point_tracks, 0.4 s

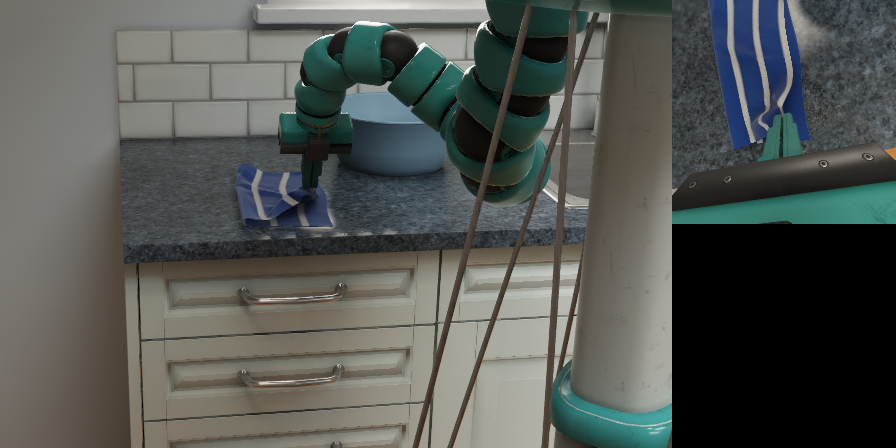R -42 -71 1801, -10 72 68, 99 -2 16, 2. Camera 591, 3 -94 -33
0: (315.8, 120.2, 1.719)
1: (302.4, 179.0, 1.799)
2: (315.7, 178.8, 1.803)

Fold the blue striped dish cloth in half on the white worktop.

0: (330.4, 147.6, 1.725)
1: (318.1, 207.0, 1.802)
2: (330.4, 206.7, 1.805)
